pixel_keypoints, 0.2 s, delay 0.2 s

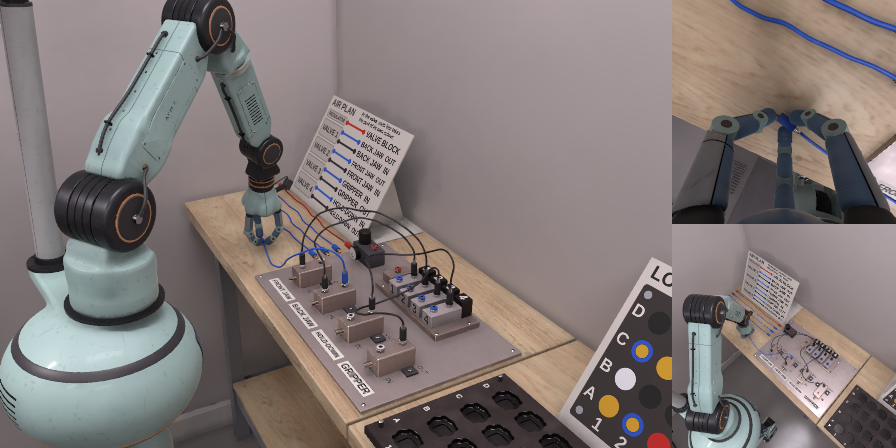R -181 33 1614, -6 81 59, 34 57 -75, 16, tips 0 -19 147, 12 9 148, -11 8 147. Camera 755, -2 -90 -44

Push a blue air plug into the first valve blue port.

R425451494425509491426516498t500500500i493493498m505495499
